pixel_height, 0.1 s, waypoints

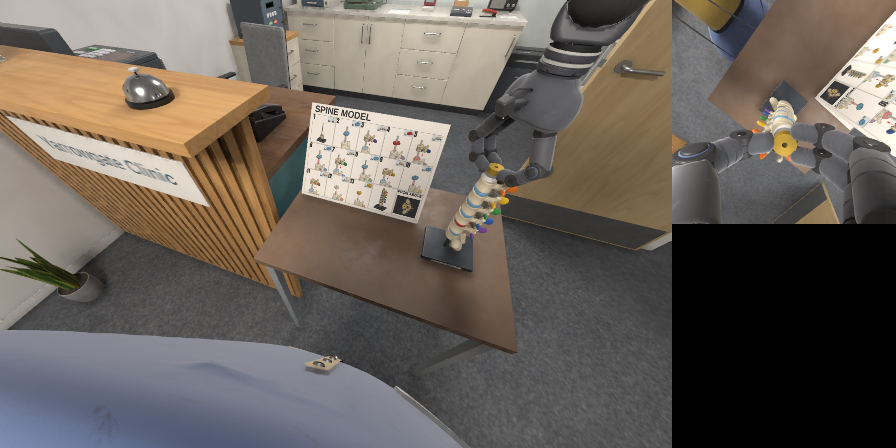R 319 290 369, 0 100 -1, -29 1 96, 17, tips 0 -22 158, 15 16 159, -15 18 160. Base. Camera 575, 0 78 63, 100 0 0

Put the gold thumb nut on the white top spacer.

R493171286500500500486t500503499i500499500m500496498 B500500500
